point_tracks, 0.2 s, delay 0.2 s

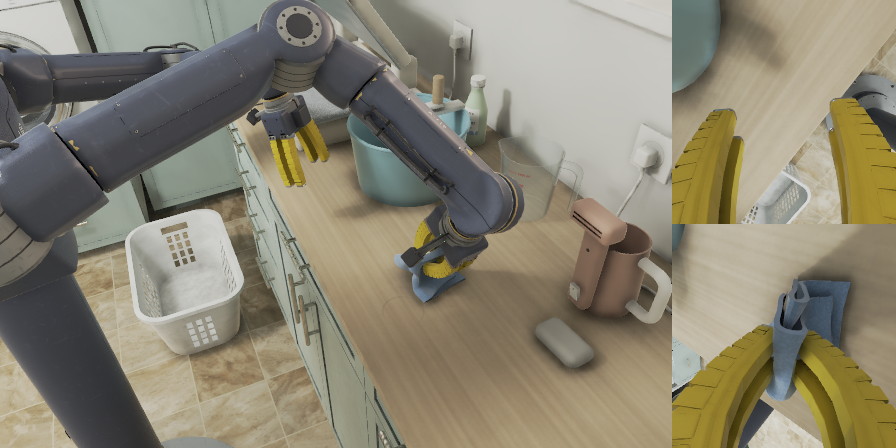R 168 63 991, -18 39 90, 43 85 -29, 8. L -59 -112 1168, 32 80 50, -46 59 -66, 78. Camera 740, -7 -78 -63
0: (453.7, 233.0, 0.883)
1: (425.1, 251.4, 0.995)
2: (432.6, 264.9, 0.987)
10: (286.5, 119.3, 1.108)
11: (295.3, 182.9, 1.136)
12: (318.3, 158.2, 1.201)

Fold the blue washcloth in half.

0: (457.3, 242.1, 0.882)
1: (431.2, 264.4, 0.993)
2: (438.8, 276.9, 0.983)
10: (286.4, 119.3, 1.108)
11: (295.3, 182.9, 1.136)
12: (318.3, 158.3, 1.201)
